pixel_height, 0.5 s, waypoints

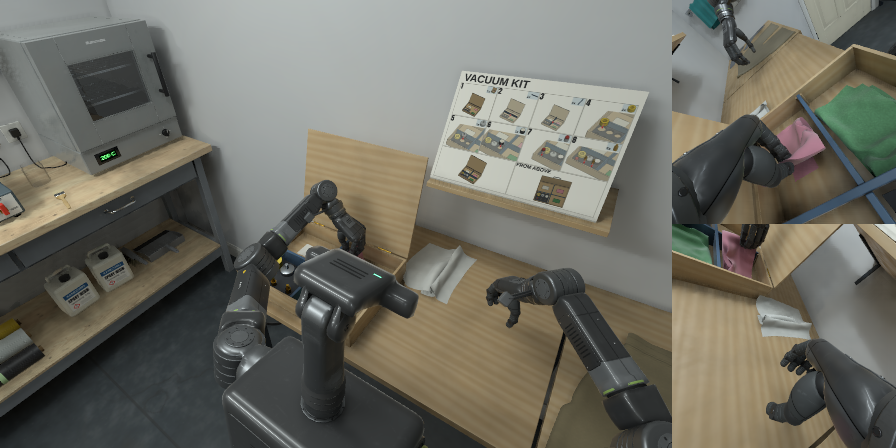R 380 775 619, 0 100 0, -24 0 97, 58, tips 15 10 124, 21 83 125, 4 83 125, -13 84 121, -28 86 109. L 3 804 897, 0 100 0, -81 0 59, 0, tips 13 -35 125, 17 -49 125, 4 -50 126, -13 -47 121, -28 -49 109. Base. Camera 903, -3 60 80, 100 6 0

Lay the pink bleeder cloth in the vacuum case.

R500311127500499500501i500500500m500500500r500500500 L346256076500500500500t505476490i503514494m500507497r500499500l500500500 B500500500
